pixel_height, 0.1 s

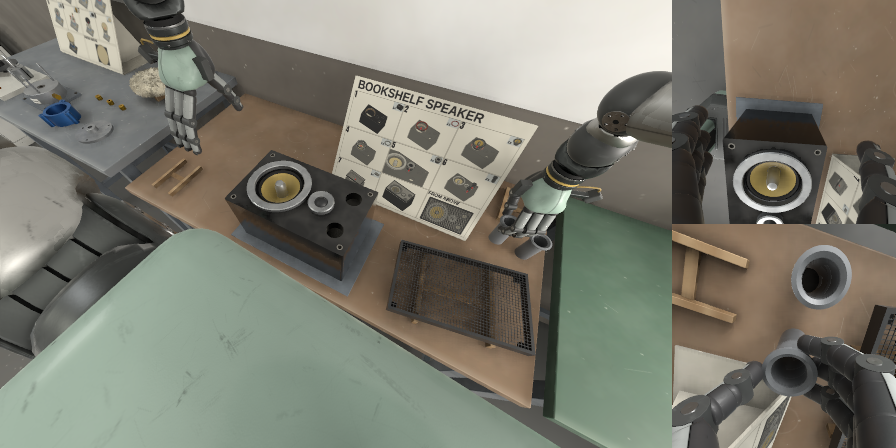R 422 494 313, 1 100 0, -12 0 -99, 38, tips 0 -27 144, 23 21 145, 0 29 147, -23 21 146. L -259 325 451, 0 100 -1, 47 1 88, 126, tips 0 76 145, 23 -74 147, 0 -74 147, -23 -74 146. Base. Camera 588, 0 85 52, 100 0 0

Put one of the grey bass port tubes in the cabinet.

R513217105500500500485t500507499i500499500m500491498r500499500 L213122263t500500500i500499500m500500500r500500500 B500500500
